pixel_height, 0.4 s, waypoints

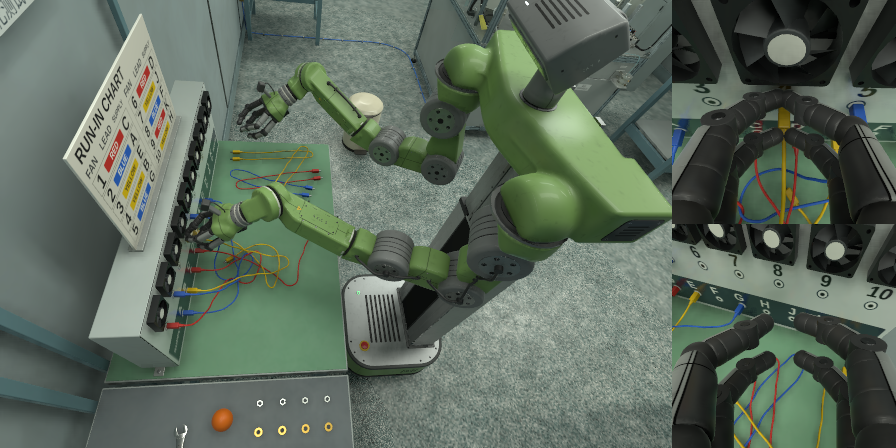R -201 721 831, -76 56 -33, -40 0 92, 15, tips 18 -15 147, 18 16 147, -18 16 147, -18 -16 147. L -283 773 463, -81 59 -6, -7 0 100, 0, tips 18 3 146, 18 -5 148, -18 -7 145, -18 8 146. Base. Camera 941, 9 82 56, 99 -11 0

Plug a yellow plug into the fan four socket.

R245127219500500500499t500499500i500500500m500500500r500499500 L189234168500500501501t500467476i500548458m500543466r500457466 B500500500
